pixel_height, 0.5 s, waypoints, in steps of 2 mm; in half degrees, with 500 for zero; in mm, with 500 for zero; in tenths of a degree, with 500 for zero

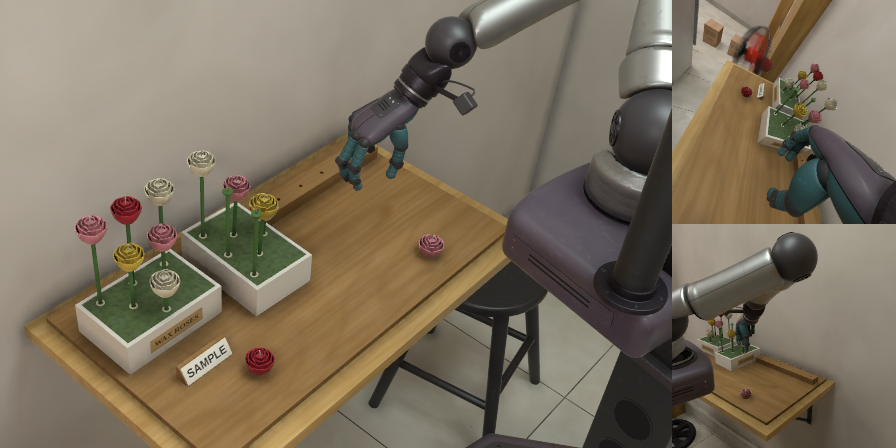R 123 887 1169, 0 100 0, -91 0 -42, 47, tips 15 16 124, 24 78 125, 6 78 125, -10 41 66, -21 39 59. Base. Camera 1848, 5 65 76, 100 -7 0

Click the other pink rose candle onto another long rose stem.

R436219432500457500499t500500500i500500500m500500500r500500500l500500500
